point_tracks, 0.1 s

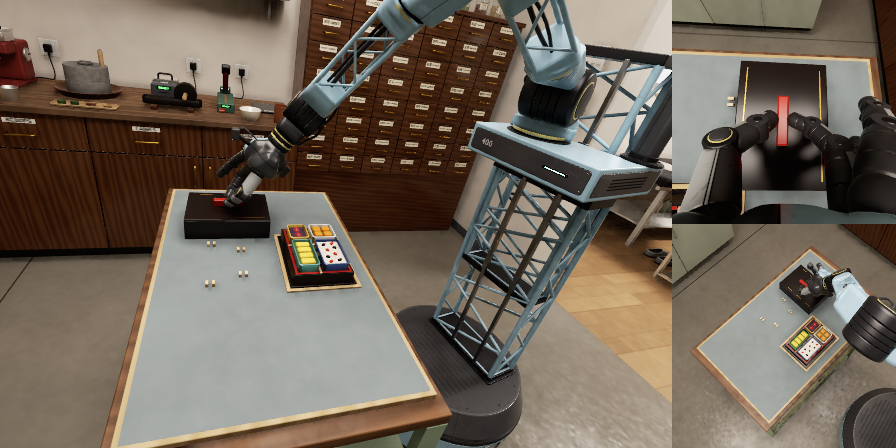R -261 -67 872, -70 68 23, -24 -53 81, 10, tips 0 -19 175, 30 103 172, 0 14 177, -30 108 170. Camera 497, 16 -86 -49
0: (261.1, 161.2, 0.844)
1: (229.8, 198.8, 0.860)
2: (229.8, 193.2, 0.884)
3: (0.000, -0.019, 0.175)
4: (0.030, 0.103, 0.172)
5: (0.000, 0.014, 0.177)
6: (-0.030, 0.108, 0.170)

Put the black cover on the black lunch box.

0: (261.6, 159.5, 0.841)
1: (230.2, 196.3, 0.861)
2: (230.2, 192.6, 0.877)
3: (0.000, -0.008, 0.170)
4: (0.030, 0.098, 0.175)
5: (0.000, -0.003, 0.169)
6: (-0.030, 0.105, 0.172)
